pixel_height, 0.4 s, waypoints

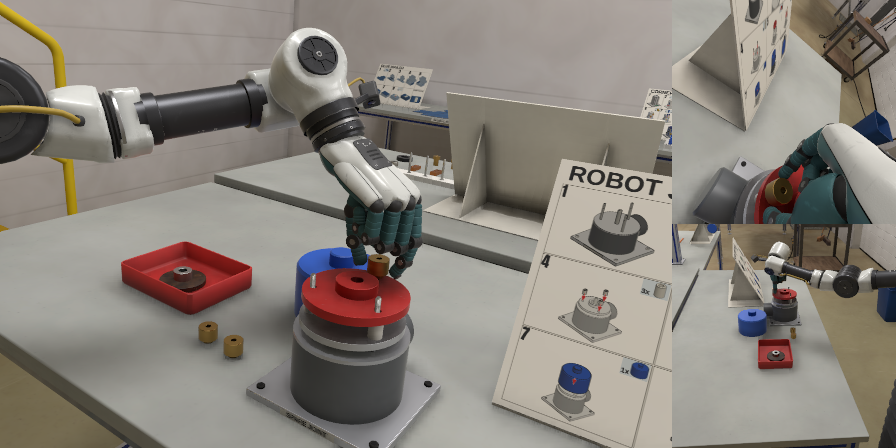R 65 236 558, 0 100 0, 81 0 -59, 18, tips 15 24 124, 15 70 125, 6 44 70, -10 40 63, -21 39 56. Base. Camera 387, 3 33 94, 100 -8 0

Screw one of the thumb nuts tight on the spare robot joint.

R377260151501438500501t500500501i500500500m500500502r500501502l500501502 B500500500
